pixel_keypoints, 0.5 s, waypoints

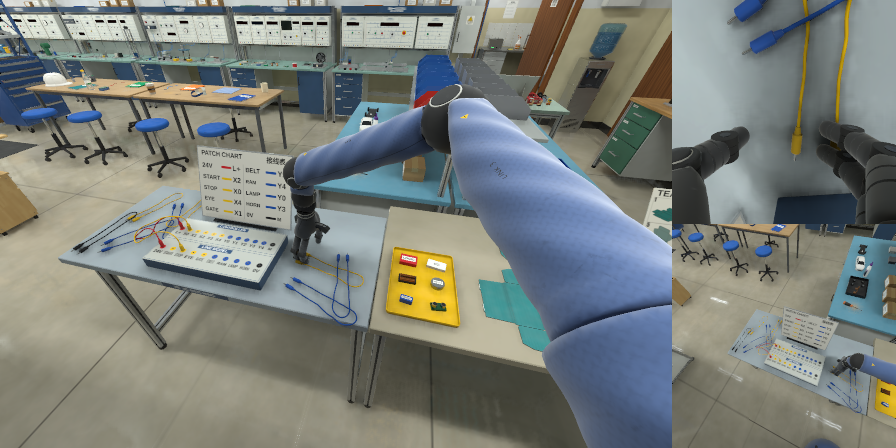R -96 93 1042, 2 69 72, -51 63 -59, 80, tips 0 -52 177, 15 50 178, -15 51 178. Base. Head -5 38. Camera 750, 0 -78 -62

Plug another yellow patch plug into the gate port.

R470504497481522501464552494t500499500i500500500m500500500
